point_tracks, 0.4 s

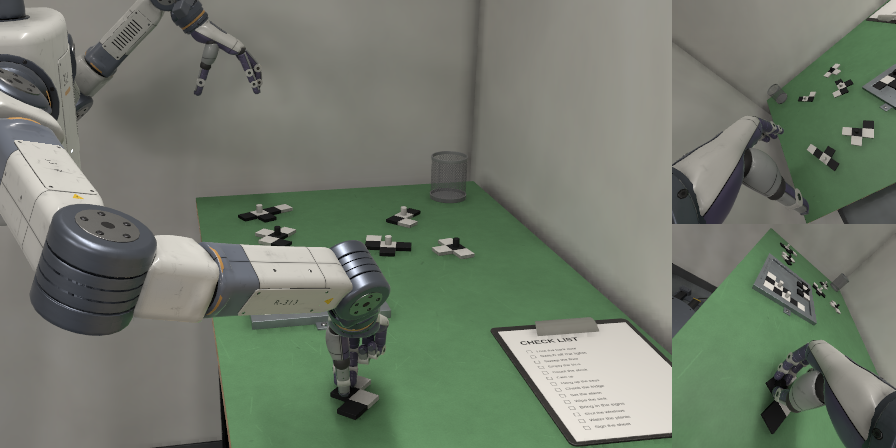R 12 212 1183, 0 94 34, 8 -34 94, 8, tips 15 35 125, 24 58 125, 6 59 125, -10 40 66, -22 39 60. L -220 -274 1778, 0 94 35, -98 7 -18, 96, tips 15 12 123, 21 -106 124, 4 -106 125, -13 -107 122, -28 -104 102. Base. Camera 1432, 0 -94 -35
0: (344.1, 299.1, 1.142)
1: (342.9, 385.5, 1.170)
2: (344.4, 374.8, 1.196)
3: (0.015, 0.035, 0.125)
4: (0.024, 0.058, 0.125)
5: (0.006, 0.059, 0.125)
6: (-0.010, 0.040, 0.066)
7: (-0.022, 0.039, 0.060)
10: (224.0, 27.6, 1.737)
11: (197.6, 88.9, 1.768)
12: (255.1, 86.6, 1.789)
13: (0.015, 0.012, 0.123)
14: (0.021, -0.106, 0.124)
15: (0.004, -0.106, 0.125)
16: (-0.013, -0.107, 0.122)
17: (-0.028, -0.104, 0.102)
base: (0.000, 0.000, 0.000)

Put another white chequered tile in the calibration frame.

0: (344.1, 299.0, 1.142)
1: (343.2, 383.8, 1.174)
2: (344.2, 376.3, 1.192)
3: (0.016, 0.039, 0.122)
4: (0.023, 0.053, 0.124)
5: (0.006, 0.055, 0.124)
6: (-0.010, 0.040, 0.063)
7: (-0.020, 0.039, 0.056)
